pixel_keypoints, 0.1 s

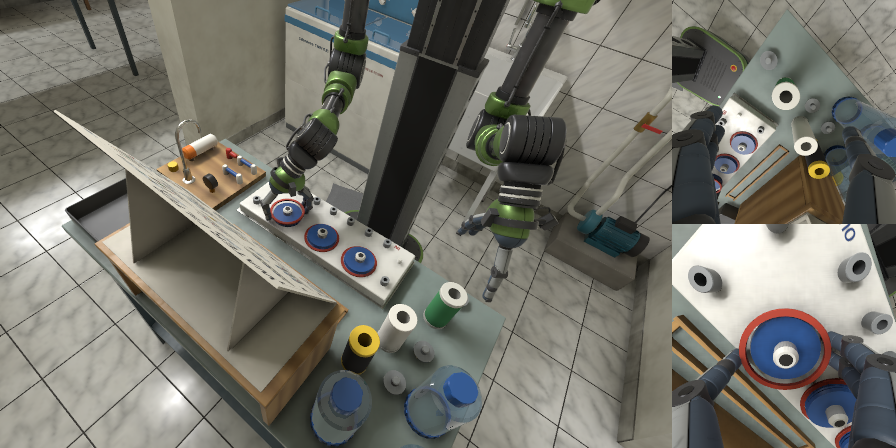R -134 -35 918, -12 64 76, 91 -24 35, 86, tips 0 -52 145, 12 52 147, -12 51 147. L 273 67 640, -12 64 76, -1 76 -65, 126, tips 0 75 145, 12 -74 147, -12 -74 147. Base. Camera 750, 12 -64 -76

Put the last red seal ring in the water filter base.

R451434506435487508465476503t500508500i500493500m500493500 L672490500 B500500500
